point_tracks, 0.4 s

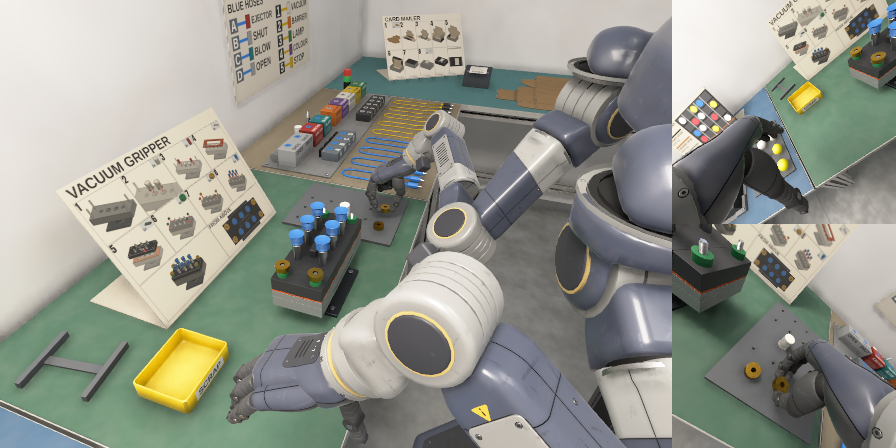R 121 -44 1046, 0 82 57, -96 -16 24, 17, tips 13 29 124, 24 59 125, 7 63 125, -10 43 56, -22 42 51. L -31 194 439, 0 82 58, 92 23 -32, 96, tips 15 12 123, 21 -106 124, 4 -106 125, -13 -107 122, -28 -104 102. Base. Camera 1411, 0 -82 -57
0: (387.1, 161.7, 0.978)
1: (391.3, 206.5, 1.042)
2: (376.4, 204.2, 1.051)
3: (0.013, 0.029, 0.124)
4: (0.024, 0.059, 0.125)
5: (0.007, 0.063, 0.125)
6: (-0.010, 0.043, 0.056)
7: (-0.022, 0.042, 0.051)
10: (299.4, 332.6, 0.370)
11: (357.0, 431.1, 0.420)
12: (257.2, 389.8, 0.458)
13: (0.015, 0.012, 0.123)
14: (0.021, -0.106, 0.124)
15: (0.004, -0.106, 0.125)
16: (-0.013, -0.107, 0.122)
17: (-0.028, -0.104, 0.102)
base: (0.000, 0.000, 0.000)

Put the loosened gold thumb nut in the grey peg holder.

0: (387.6, 169.5, 0.990)
1: (388.2, 212.7, 1.057)
2: (379.5, 211.2, 1.062)
3: (0.016, 0.048, 0.118)
4: (0.022, 0.053, 0.123)
5: (0.006, 0.051, 0.120)
7: (-0.021, 0.041, 0.052)
10: (299.3, 332.9, 0.370)
11: (357.0, 431.4, 0.420)
12: (257.1, 390.0, 0.458)
